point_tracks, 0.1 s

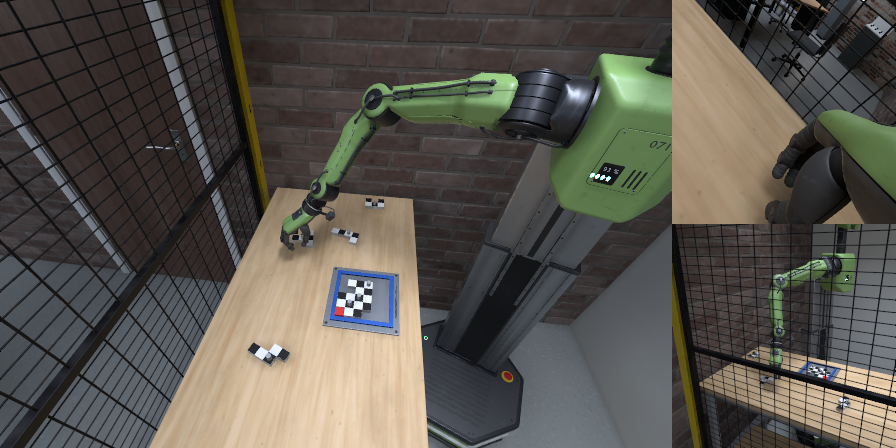R -128 69 1019, 2 74 67, -97 17 -17, 22, tips 15 28 125, 24 65 125, 7 65 125, -10 40 66. Base. Camera 803, 0 -74 -67
0: (292.7, 216.6, 0.938)
1: (302.9, 242.4, 1.023)
2: (290.3, 244.8, 1.016)
3: (0.015, 0.028, 0.125)
4: (0.024, 0.065, 0.125)
5: (0.007, 0.065, 0.125)
6: (-0.010, 0.040, 0.066)
base: (0.000, 0.000, 0.000)

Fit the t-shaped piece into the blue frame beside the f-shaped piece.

0: (292.1, 205.9, 0.974)
1: (303.7, 231.1, 1.059)
2: (292.0, 234.5, 1.050)
